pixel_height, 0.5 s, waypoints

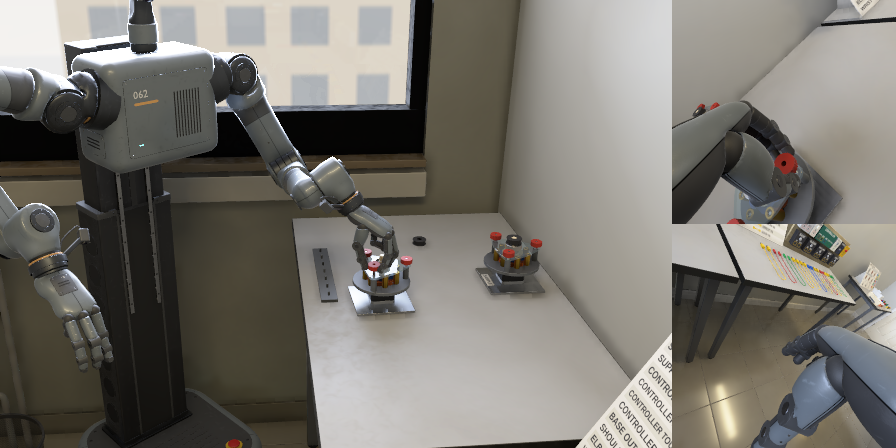R -431 725 1122, 0 100 0, 71 0 -71, 96, tips 17 -13 122, 29 106 123, 6 107 125, -18 107 121. L 96 759 1511, -1 100 -8, -99 0 17, 20, tips 17 -27 123, 25 -62 125, 6 -64 124, -13 -42 58. Base. Camera 883, 1 40 92, 100 -1 0

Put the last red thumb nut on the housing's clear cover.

R084343158t500500500i500500500 L374263125494500504485t501494499i500504499m500502500r500500500 B500500500
